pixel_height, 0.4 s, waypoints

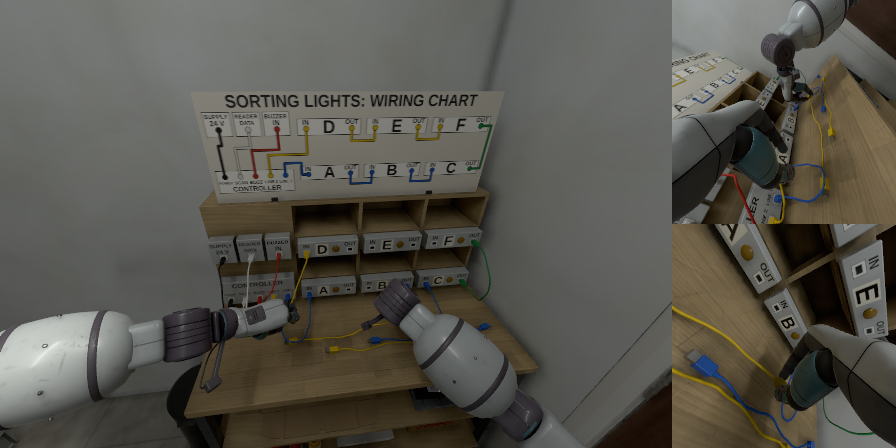R 224 634 550, 50 86 8, -8 -4 100, 3, tips 21 40 153, 24 72 155, 9 56 79. L -139 557 456, 16 82 55, -86 38 -33, 11, tips 22 -36 153, 24 -80 155, 9 -55 93. Base. Head 0 29. Camera 695, 0 48 88, 100 0 0

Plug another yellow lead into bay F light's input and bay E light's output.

R421305087501497496497t501506499i501495499m500500500 L284323137t500500500i500500500m500500500 B500500500
